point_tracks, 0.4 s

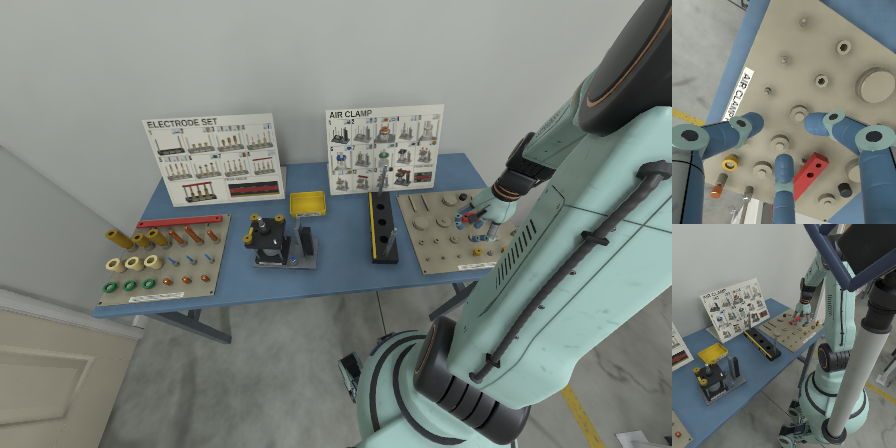R 388 15 639, 0 58 81, -7 -81 58, 40, tips 0 -28 146, 24 14 146, -24 14 147. Base. Head -24 54. Camera 1520, 0 -58 -81
0: (495.8, 200.4, 0.541)
1: (475.7, 237.3, 0.621)
2: (466.7, 219.8, 0.656)
3: (0.000, -0.028, 0.146)
4: (0.024, 0.014, 0.146)
5: (-0.024, 0.014, 0.147)
base: (0.000, 0.000, 0.000)
head: (-0.419, 0.948)

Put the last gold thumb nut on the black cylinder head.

0: (515.8, 216.0, 0.556)
1: (494.1, 250.2, 0.636)
2: (484.3, 232.4, 0.671)
5: (-0.024, 0.015, 0.147)
